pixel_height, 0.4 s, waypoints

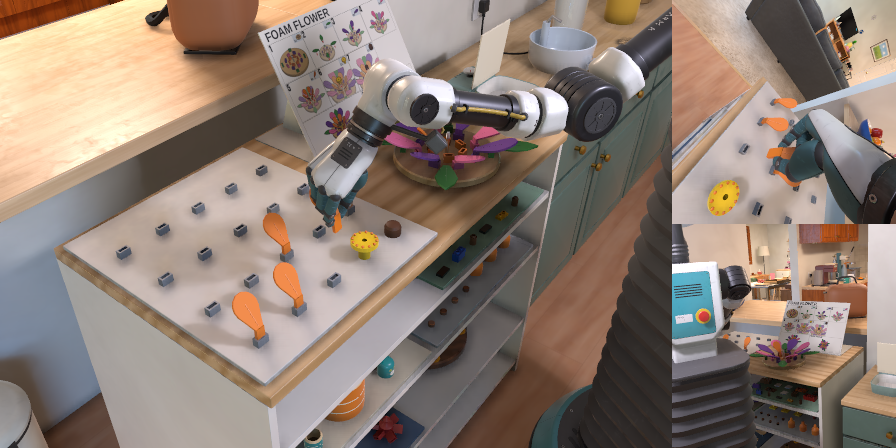R -14 629 878, -18 96 21, -63 5 -77, 4, tips 15 33 124, 16 58 126, 7 45 63, -10 43 56, -22 42 50. Base. Camera 774, -1 59 81, 100 2 0

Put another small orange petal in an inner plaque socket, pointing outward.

R333216144500500500496t502518494i503481492m500500501r500500500l500500500 B498502485
